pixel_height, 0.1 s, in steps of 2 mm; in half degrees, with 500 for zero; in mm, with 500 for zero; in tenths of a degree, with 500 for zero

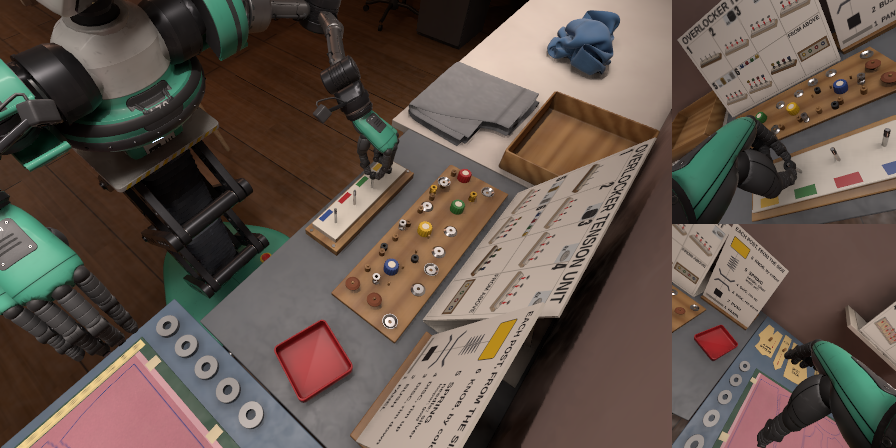R -289 403 188, 0 100 0, 76 0 -65, 96, tips 15 -12 123, 21 106 124, 4 106 125, -13 107 122, -28 104 102. L 70 637 599, -5 99 -9, -86 0 51, 4, tips 15 -32 124, 16 -59 126, 6 -44 67, -10 -41 60, -22 -41 54. Base. Camera 1525, -2 81 58, 100 3 0

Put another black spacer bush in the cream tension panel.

R096297561t500500500 L373173441500500500496t501495499i501504499m500500500r500500500l500500500 B500500500
